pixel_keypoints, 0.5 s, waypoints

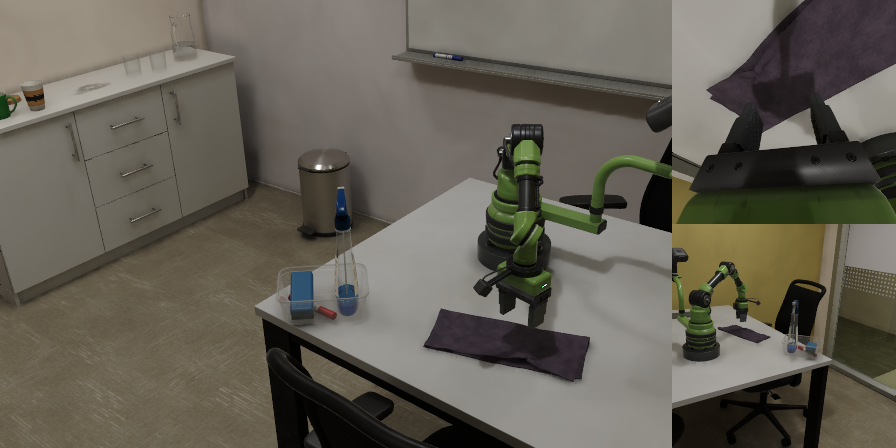R 371 178 1509, 6 88 46, -62 -33 71, 60. Camera 960, -6 -89 -46

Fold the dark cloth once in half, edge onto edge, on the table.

R692581485707666493671652478
